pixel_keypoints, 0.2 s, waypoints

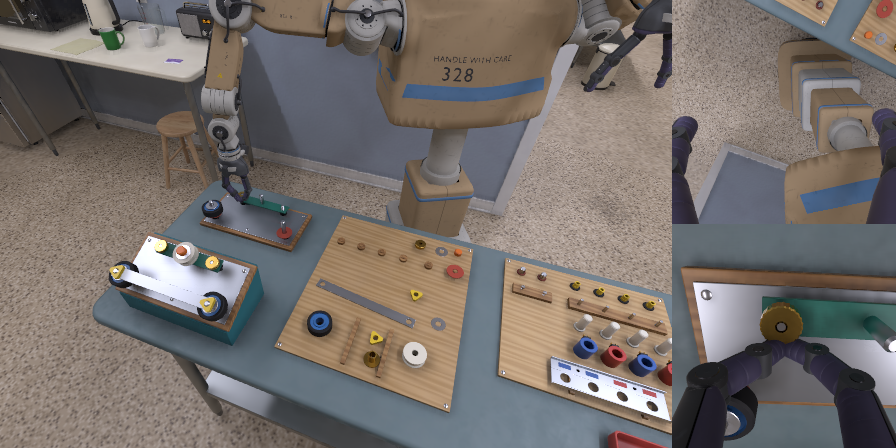R -289 -79 1090, -1 73 69, 94 24 -24, 0, tips 0 -5 145, 0 5 146. L 573 -278 716, 0 70 71, -99 8 -8, 126, tips 0 75 146, 0 -74 147. Base. Camera 1653, 0 -70 -71

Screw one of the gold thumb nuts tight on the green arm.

R398407510402453512408456512t500516491i500475485 L827188500 B500500500
